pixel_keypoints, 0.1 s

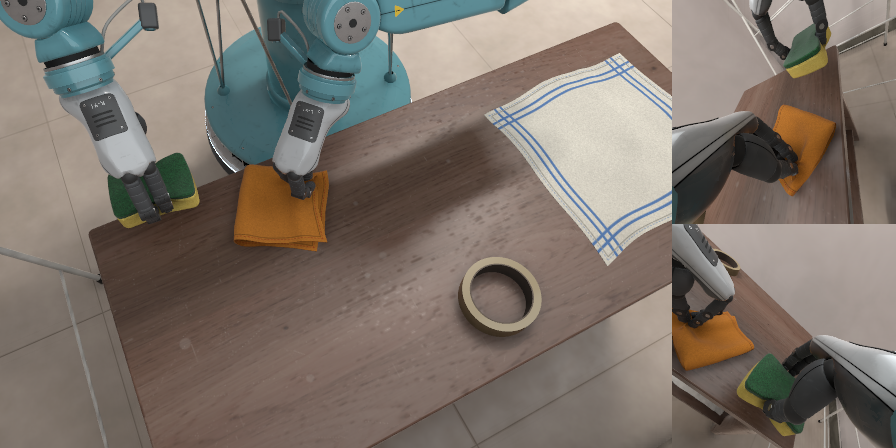R -217 -44 607, 0 46 89, 41 81 -42, 41, tips 15 18 124, 21 74 125, 4 74 125. L -44 -59 679, 3 41 91, 38 -85 37, 0, tips 15 -38 125, 23 -50 126, 5 -49 126. Camera 1099, 0 -46 -89

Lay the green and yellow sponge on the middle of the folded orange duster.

R283351500317423495327468505t500507499i500497500m500498500 L458356500470424500464442500t502479492i497512495m500506497
